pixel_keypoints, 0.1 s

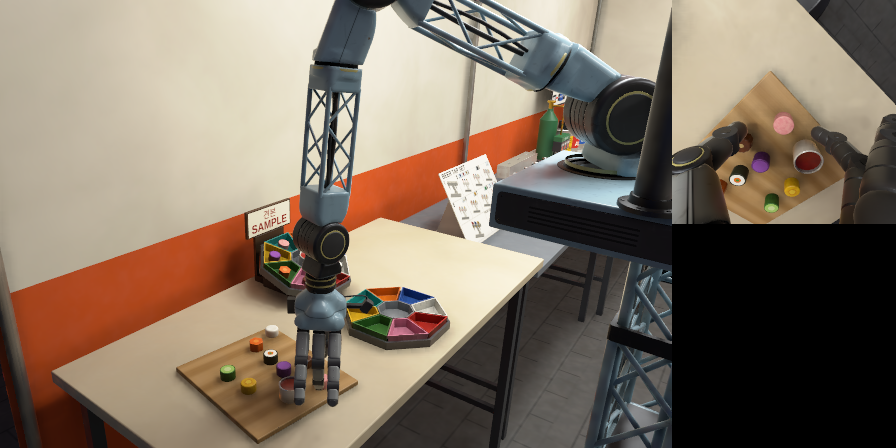R -32 288 1119, -1 94 33, -4 33 -94, 87, tips 0 -62 176, 30 123 158, 0 48 178, -30 125 157. Camera 717, 1 -94 -34

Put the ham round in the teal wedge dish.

R484636501484696493482733509t500509500i500502499m500489500r500500500
